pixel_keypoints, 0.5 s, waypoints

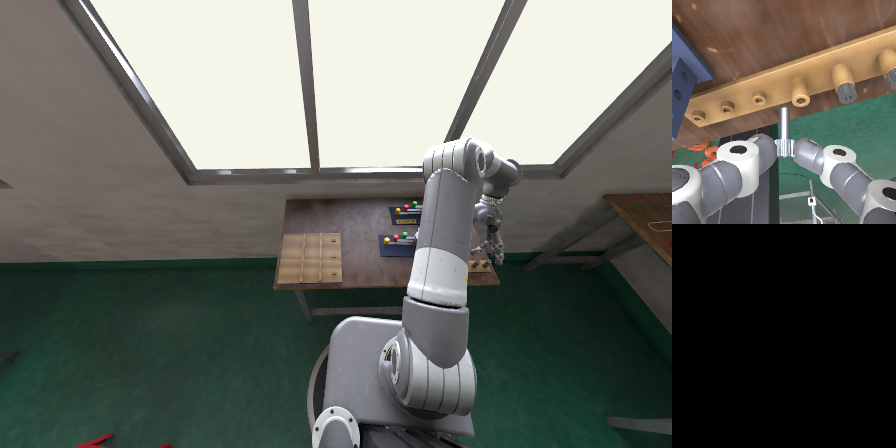R 499 91 838, -15 90 40, 92 28 -28, 10, tips 0 -17 175, 30 95 176, 0 16 177, -30 95 176. Base. Camera 1597, 0 -59 -81

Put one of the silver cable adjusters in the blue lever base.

R638493483627534501632534508t500514494i500500500m500478490r500500500 B500500501
